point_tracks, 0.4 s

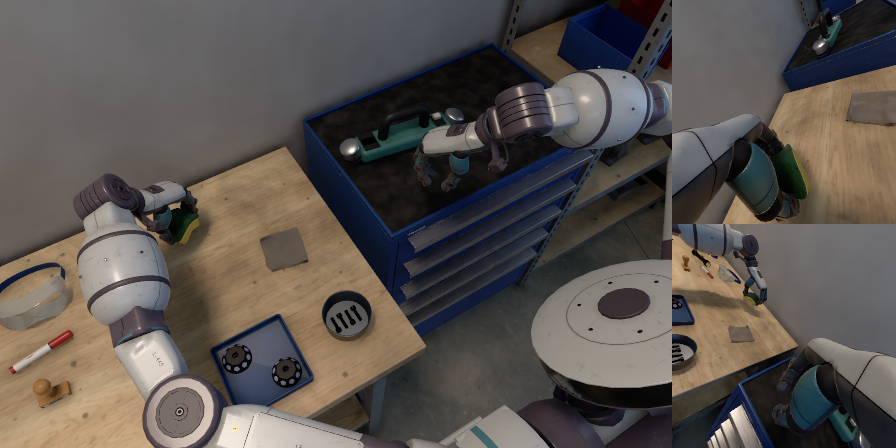R 217 -94 1051, 3 57 82, -86 -40 31, 20, tips 22 38 153, 30 78 154, 6 78 154. L -375 3 1183, 3 58 81, -38 76 -53, 57, tips 21 -18 154, 30 -95 155, 6 -95 155. Camera 1032, -3 -57 -82
0: (445.5, 139.0, 0.953)
1: (445.3, 182.6, 1.045)
2: (428.1, 175.6, 1.057)
3: (0.022, 0.038, 0.153)
4: (0.030, 0.078, 0.154)
5: (0.006, 0.078, 0.154)
10: (163.3, 192.6, 1.086)
11: (170.2, 236.7, 1.163)
12: (187.7, 212.3, 1.204)
13: (0.021, -0.018, 0.154)
14: (0.030, -0.095, 0.155)
15: (0.006, -0.095, 0.155)

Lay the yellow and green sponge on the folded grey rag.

0: (445.7, 139.1, 0.952)
1: (445.4, 182.7, 1.044)
2: (428.3, 175.7, 1.057)
5: (0.006, 0.077, 0.154)
10: (195.8, 195.8, 1.075)
11: (205.8, 238.1, 1.155)
12: (212.6, 216.5, 1.191)
13: (0.021, -0.024, 0.154)
14: (0.030, -0.092, 0.155)
15: (0.006, -0.092, 0.153)
